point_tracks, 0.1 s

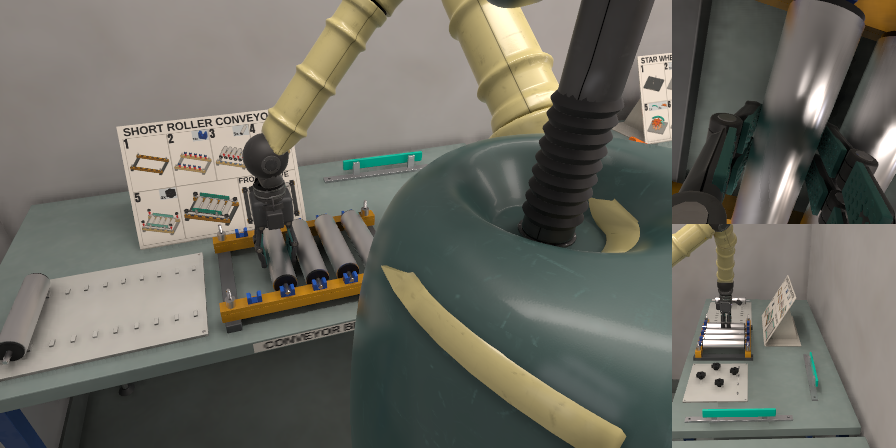R -130 62 977, 2 83 56, 96 -17 22, 49. Base. Camera 659, -2 -83 -56
0: (270.4, 204.8, 0.909)
1: (260.0, 254.4, 0.969)
2: (291.3, 248.7, 0.984)
base: (0.000, 0.000, 0.000)

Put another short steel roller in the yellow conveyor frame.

0: (270.3, 207.1, 0.911)
1: (262.0, 255.9, 0.972)
2: (288.8, 251.1, 0.985)
